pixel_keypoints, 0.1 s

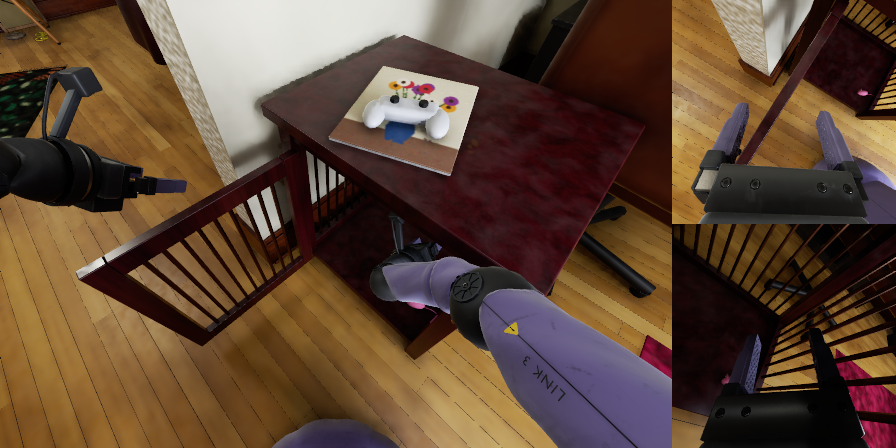R 205 39 609, 64 -36 68, 67 -17 -72, 48. L -259 -64 392, 23 -10 97, 94 28 -20, 68. Camera 907, 0 -58 -82

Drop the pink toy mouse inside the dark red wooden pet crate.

R551575459563538469592532470 L216421500345444499294419501
